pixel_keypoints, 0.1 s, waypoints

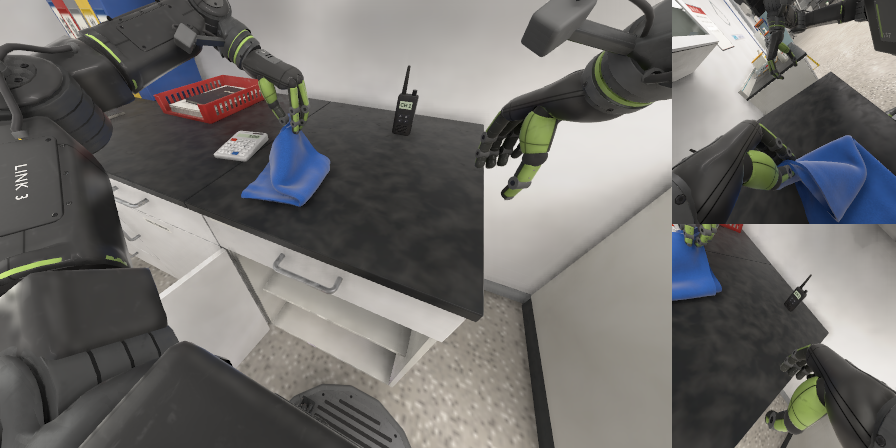R 234 -74 327, -1 70 71, 5 -71 70, 62, tips 15 8 124, 21 85 126, 4 85 125, -13 86 122, -27 88 109. L -91 -210 478, 19 73 65, -94 -4 33, 0, tips 15 -38 125, 24 -53 126, 3 -52 127, -13 -47 122, -28 -49 109. Camera 1195, 0 -70 -71

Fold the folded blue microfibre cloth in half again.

R716281500t500500500i500500500m500500500r500500500l500500500 L429298597441385588448386591t504468485i495519492m501511494r500500500l500500500
